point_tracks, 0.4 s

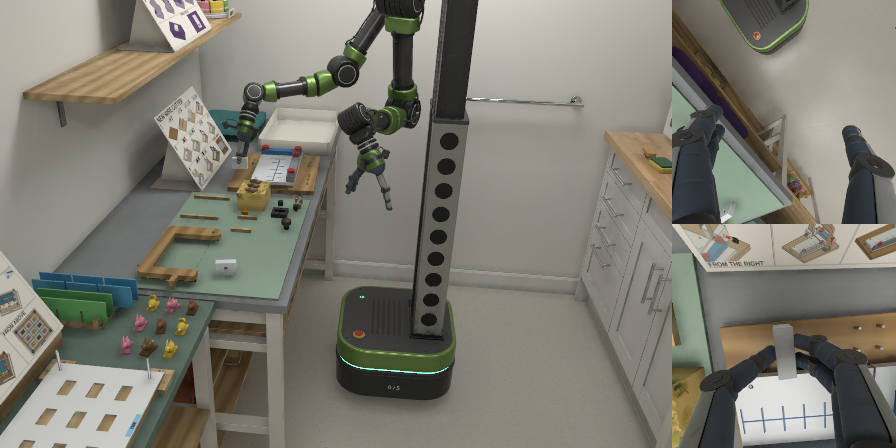R -352 -240 2312, -23 85 48, 5 -48 87, 13, tips 0 -15 144, 12 16 146, -12 16 146. L 99 -80 1863, -2 86 51, 73 36 -58, 126, tips 0 75 145, 12 -74 147, -12 -74 147. Base. Camera 949, 3 -89 -46
0: (244.3, 127.4, 2.254)
1: (238.2, 159.2, 2.297)
2: (239.9, 155.7, 2.327)
3: (0.000, -0.015, 0.144)
4: (0.012, 0.016, 0.146)
5: (-0.012, 0.016, 0.146)
10: (370.4, 158.8, 1.802)
11: (387.5, 204.4, 1.820)
12: (350.1, 187.6, 1.906)
13: (0.000, 0.075, 0.145)
14: (0.012, -0.074, 0.147)
15: (-0.012, -0.074, 0.147)
base: (0.000, 0.000, 0.000)

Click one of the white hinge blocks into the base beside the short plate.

0: (244.3, 127.3, 2.254)
1: (238.5, 158.5, 2.303)
2: (239.5, 156.3, 2.321)
3: (0.000, 0.011, 0.131)
4: (0.012, -0.008, 0.135)
5: (-0.012, -0.009, 0.134)
10: (370.4, 158.8, 1.801)
11: (387.5, 204.4, 1.820)
12: (350.0, 187.6, 1.905)
base: (-0.001, -0.102, 0.000)
